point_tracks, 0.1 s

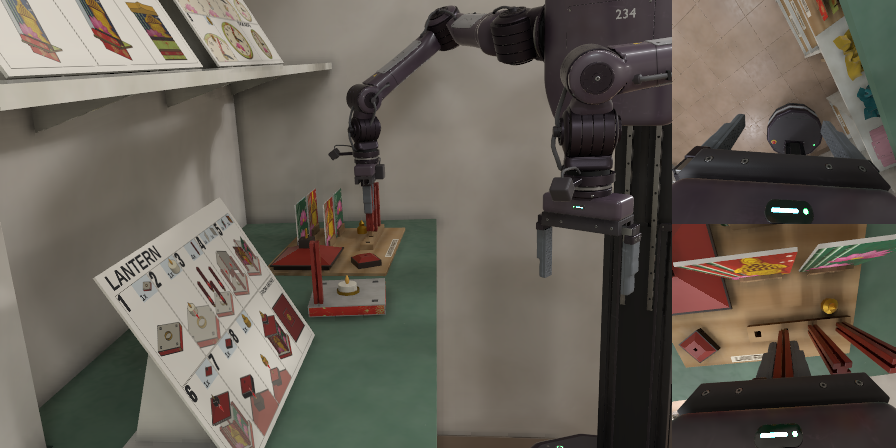R 88 -43 1676, 7 97 25, 23 -26 94, 18. L 355 75 907, 7 97 25, -68 -13 72, 110. Base. Camera 479, -7 -97 -25
0: (365.7, 161.6, 1.646)
1: (366.9, 208.2, 1.658)
2: (369.4, 204.9, 1.694)
10: (586.0, 193.1, 0.877)
11: (541.9, 266.9, 0.953)
12: (629.8, 284.5, 0.860)
base: (0.000, 0.000, 0.000)

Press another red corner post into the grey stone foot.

0: (365.1, 158.1, 1.635)
1: (366.8, 204.3, 1.655)
2: (368.6, 202.6, 1.674)
10: (586.6, 193.1, 0.877)
11: (542.3, 266.8, 0.953)
12: (630.3, 284.6, 0.860)
